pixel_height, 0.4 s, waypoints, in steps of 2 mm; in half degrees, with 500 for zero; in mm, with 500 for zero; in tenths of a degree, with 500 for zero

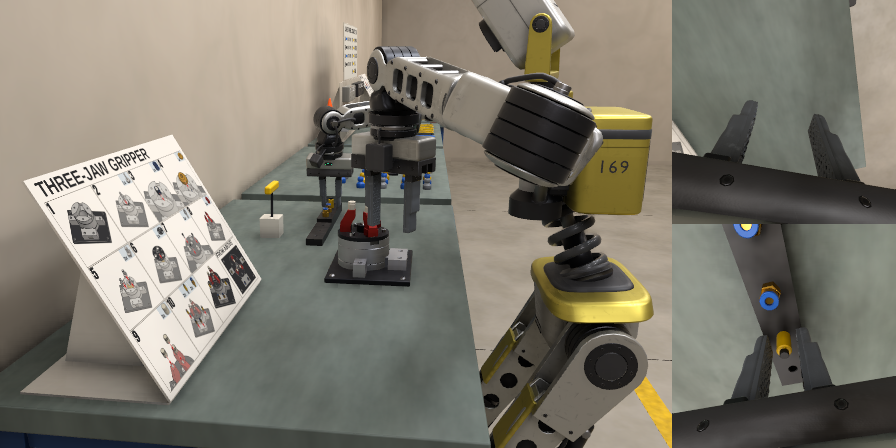R -14 357 1545, 2 99 14, -99 0 14, 24. L 78 228 867, 0 100 0, 79 0 -62, 50. Base. Camera 1257, 0 26 97, 100 0 0

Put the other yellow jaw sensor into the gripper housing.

R330199452500500500476 L390219515500500500501
